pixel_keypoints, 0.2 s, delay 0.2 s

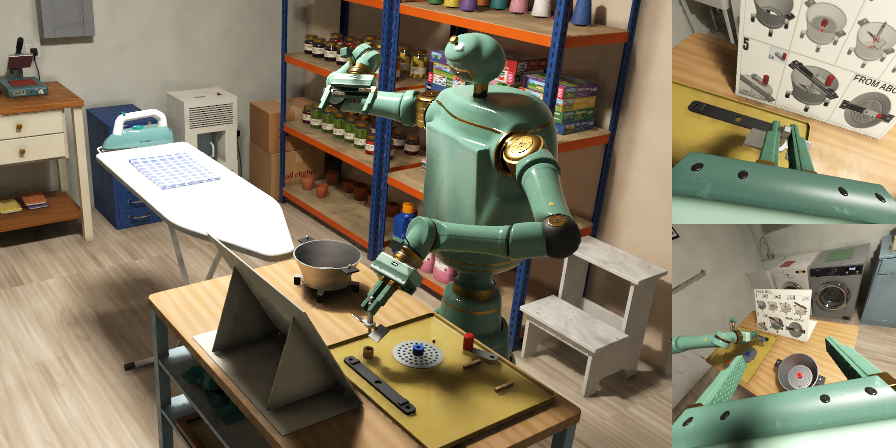R 20 -299 2021, -30 74 -60, -94 -11 33, 110. L 76 183 1709, -62 76 -21, -63 -33 70, 12. Base. Camera 967, 4 -92 -39

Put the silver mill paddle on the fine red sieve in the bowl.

R519285500 L559521511524578509530583514
